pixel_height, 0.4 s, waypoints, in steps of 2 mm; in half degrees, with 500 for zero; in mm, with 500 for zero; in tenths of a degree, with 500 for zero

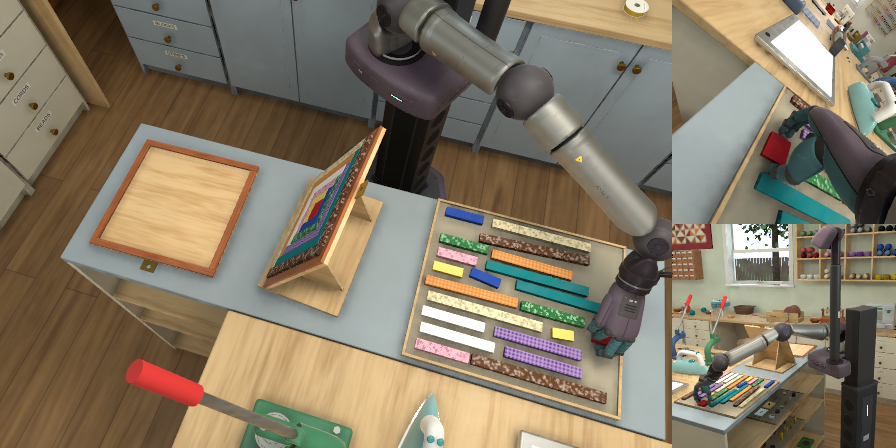R 557 988 258, 0 100 0, -28 0 -96, 52, tips 15 13 124, 24 80 125, 7 80 125, -10 40 66, -21 39 59. Base. Camera 1894, 1 89 45, 100 -1 0

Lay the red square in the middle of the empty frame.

R603332452500500500499t500500500i500500500m500500500r500500500l500500500 B500500500
